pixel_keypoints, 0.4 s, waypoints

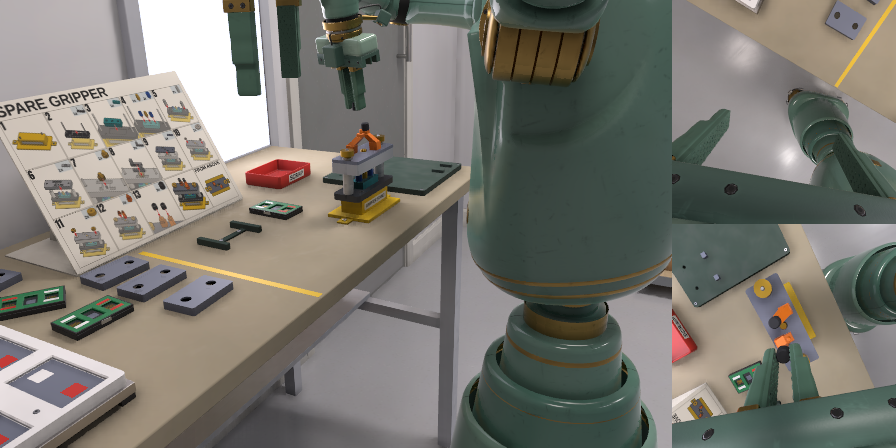R 35 -225 1146, 16 87 47, 70 23 -67, 14. L -65 -151 626, 4 93 35, 25 -35 90, 110. Base. Camera 400, -4 -93 -35

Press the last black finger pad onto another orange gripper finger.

R516226496516324495530324503 L425110500 B500500500
